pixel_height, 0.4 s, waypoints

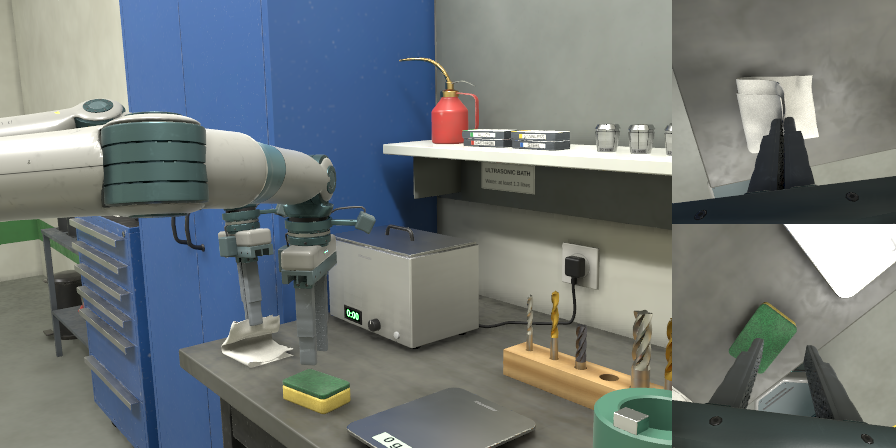R -47 377 1014, 0 100 0, -26 0 -97, 49. L -169 404 1261, 8 99 -12, 57 -14 -81, 3. Camera 474, -1 18 98, 100 4 0

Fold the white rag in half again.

R313348097 L264341033523500515497
